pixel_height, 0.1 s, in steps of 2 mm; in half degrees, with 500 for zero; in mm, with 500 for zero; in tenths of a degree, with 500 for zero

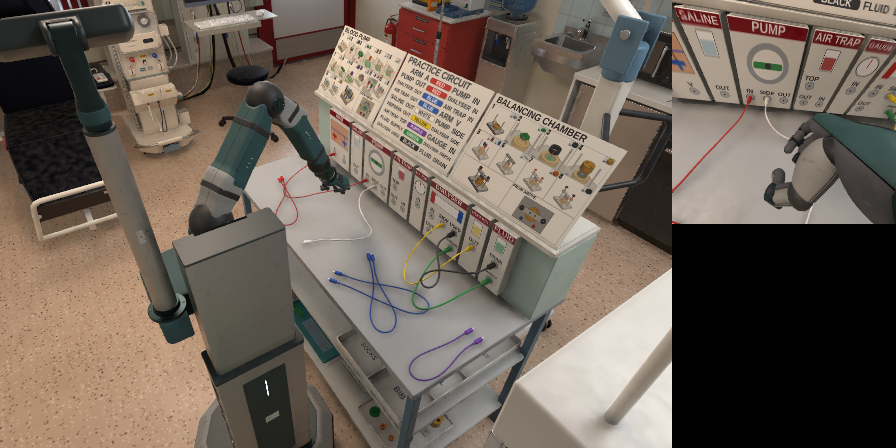R -15 965 1355, -31 86 40, 95 25 19, 16, tips 17 25 106, 17 69 108, 6 43 75. Base. Camera 1978, 0 64 77, 100 0 0

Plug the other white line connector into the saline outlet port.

R330191506498493496499i500499500m500500500 B500500500
